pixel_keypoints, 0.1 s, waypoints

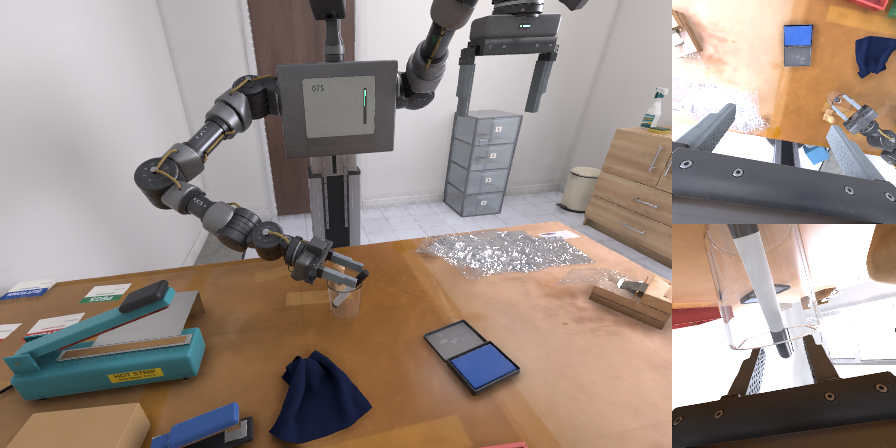R 40 110 662, 93 34 -16, 31 -45 84, 45. L 262 -190 487, 4 89 46, -99 10 -10, 110. Camera 518, -4 -89 -46

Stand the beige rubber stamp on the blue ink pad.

R466536500510579500519554500 L673196510630330514683325501
